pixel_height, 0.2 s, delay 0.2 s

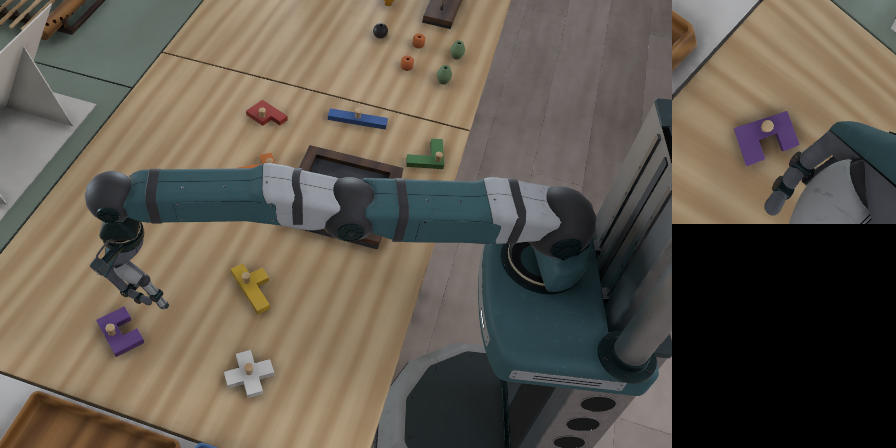R -277 1044 671, 53 80 -28, -71 60 37, 21, tips 21 5 125, 20 41 116, 5 40 64. Base. Camera 1151, 3 78 63, 100 -4 0

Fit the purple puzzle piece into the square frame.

R148299107500500500499t500500500i500500500m500500500 B556500500
